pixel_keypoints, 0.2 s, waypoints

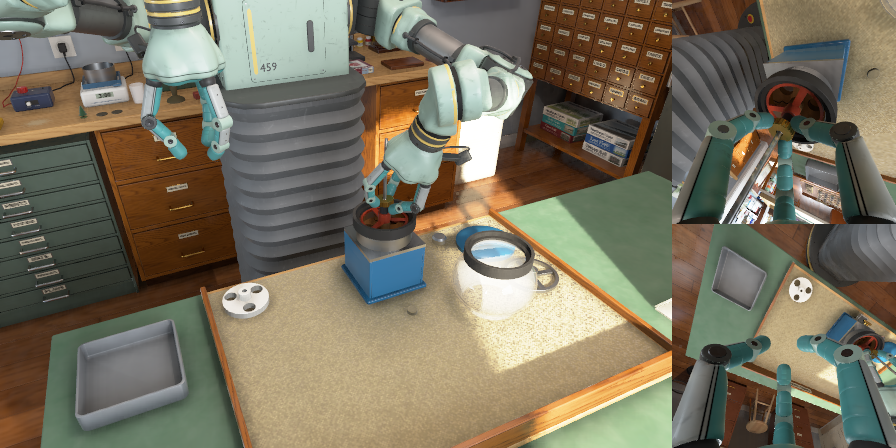R -178 -105 640, 3 84 55, 92 -23 31, 36, tips 0 -26 147, 22 13 147, -22 13 147. L 87 -41 840, -31 57 76, 65 71 -27, 24, tips 0 17 145, 20 -10 146, -18 -9 146. Base. Camera 1393, -3 -84 -55

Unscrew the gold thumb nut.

R346239500342387499387374501i500500500m500500500 L587374548558465514544456491t500494497i490505495m511506494 B500500500
